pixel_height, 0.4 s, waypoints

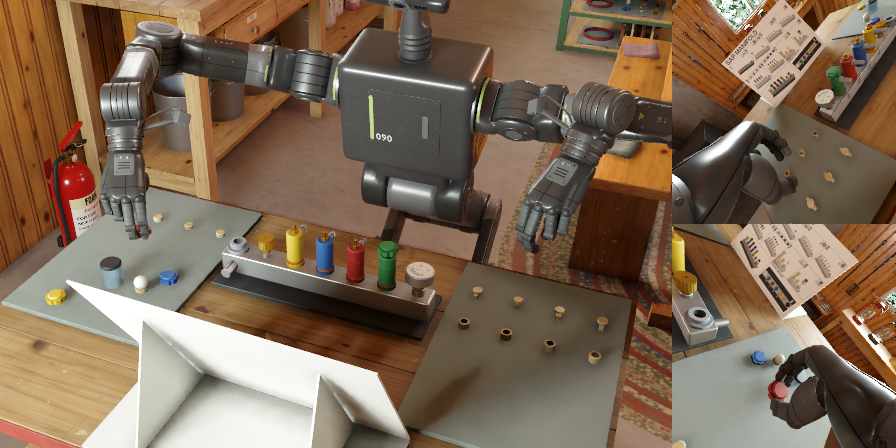R -350 815 1210, 0 100 0, 9 0 -100, 24, tips 15 26 124, 25 66 125, 7 65 125, -10 41 58, -22 41 53. L 320 734 1058, 0 100 0, 70 0 71, 29, tips 15 -25 124, 23 -68 125, 6 -69 125, -10 -40 66, -22 -39 60. Base. Camera 896, 0 56 83, 100 0 0

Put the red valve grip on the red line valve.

R190221110500498500485t502521494i498489497m499491497r500500499l500501498 L538237163500500500499t500500500m500500500r500500500l500500500
